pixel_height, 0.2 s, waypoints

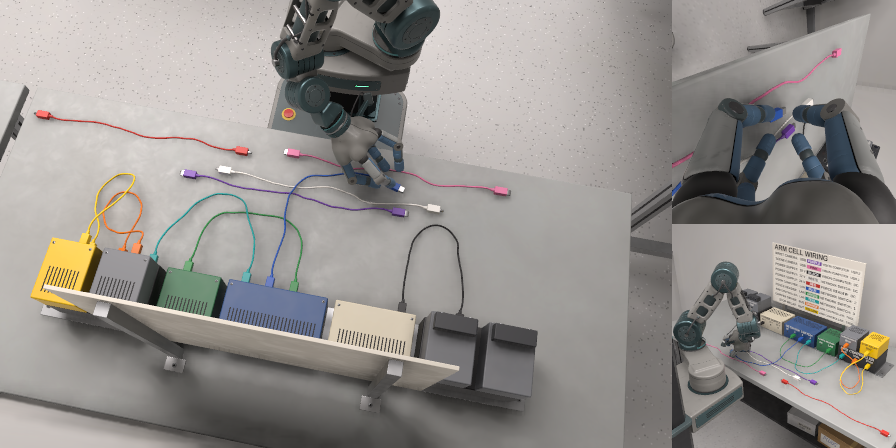R 123 1197 543, 64 69 -33, 12 -51 -85, 39, tips 0 -29 157, 29 0 157, 0 29 157, -30 0 157. Base. Camera 1248, 1 94 34, 100 -1 0

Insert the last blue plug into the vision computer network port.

R391177039500500500501i500500500m500500500r500500500 B500500500
